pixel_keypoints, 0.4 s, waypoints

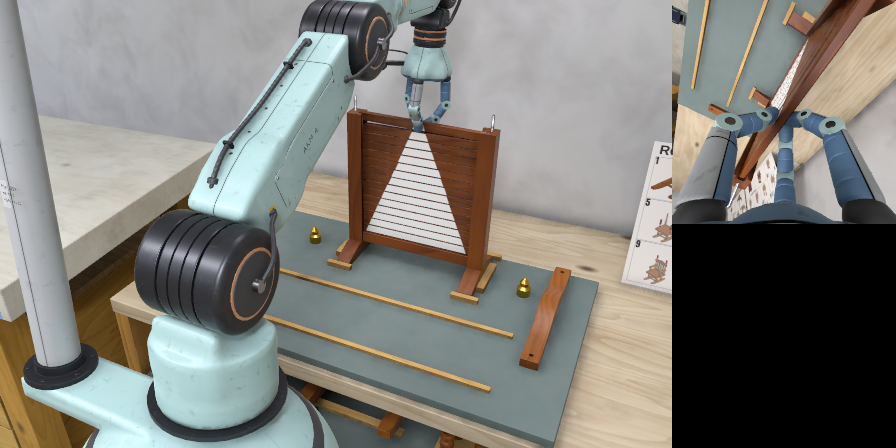R 166 -195 1223, -3 90 43, 46 -37 81, 5, tips 0 -14 146, 5 6 143, -6 6 143. Base. Camera 787, -3 -86 -50

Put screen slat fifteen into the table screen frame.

R590255500579353492588344508t500493501i514504503m487505503 B500500500
